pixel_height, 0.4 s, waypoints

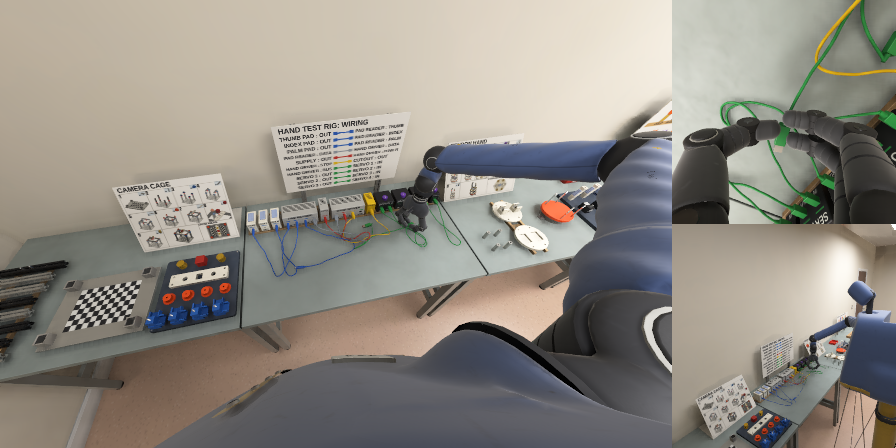R 332 828 630, 0 100 0, -64 0 77, 4, tips 0 -16 159, 15 8 158, -15 14 161. Base. Head -12 52. Camera 885, 0 79 61, 100 0 0

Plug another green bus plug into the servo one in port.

R418218071500447499496t500506496i500500500m500492496 B500500500
